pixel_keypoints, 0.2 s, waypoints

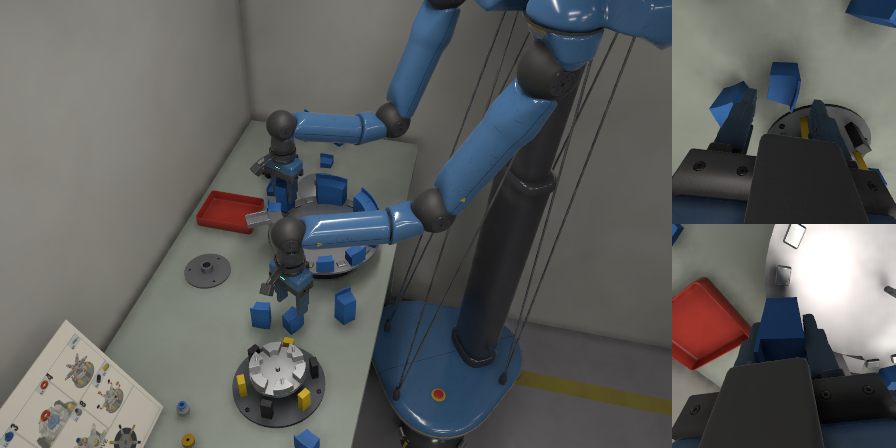R -140 -82 1582, -2 73 68, 83 39 -40, 39. L -104 187 1368, -2 74 68, 75 46 -48, 56. Base. Camera 1159, 2 -73 -68

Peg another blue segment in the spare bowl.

R447409505446458500452462510 L455588530467650528445625528 B500500500
